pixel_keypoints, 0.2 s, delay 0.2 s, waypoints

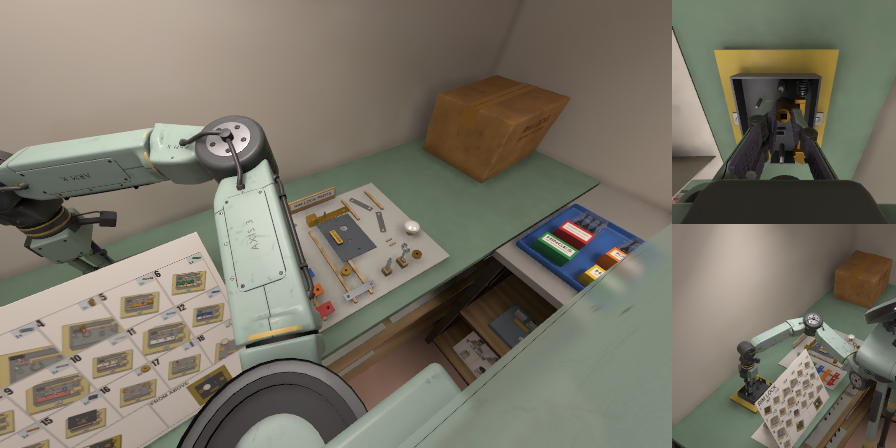R -501 101 537, 0 67 74, -50 -64 58, 18. Base. Head -30 48. Camera 546, 0 -67 -74

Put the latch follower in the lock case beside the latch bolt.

R233518509277576512277561504
